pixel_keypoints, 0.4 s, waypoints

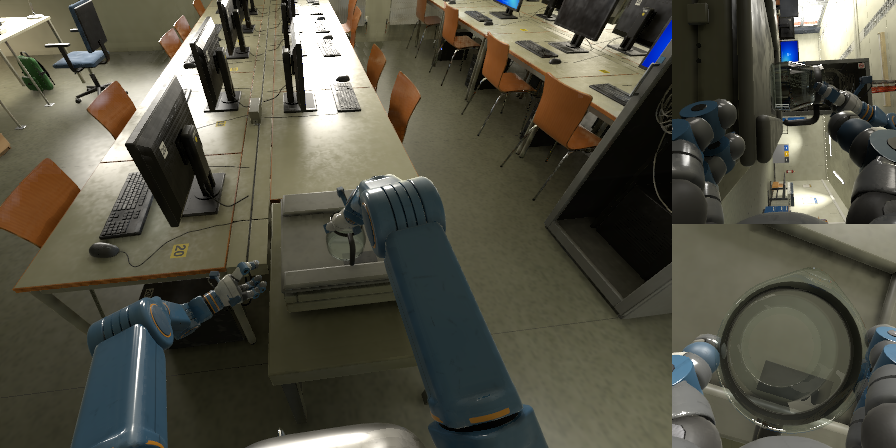R 29 -1 938, -17 21 96, 92 -32 23, 99, tips 0 -54 117, 15 68 118, -15 67 118. L -239 152 910, 75 -47 46, 0 -70 -72, 64, tips 0 44 116, 15 -43 117, -15 -43 117. Camera 1681, 0 -69 -72

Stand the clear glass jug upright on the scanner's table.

R517484499493505502522491496t500520498i499480503m500481503 L381611500416563504421586497t500500500i500500500m500500500
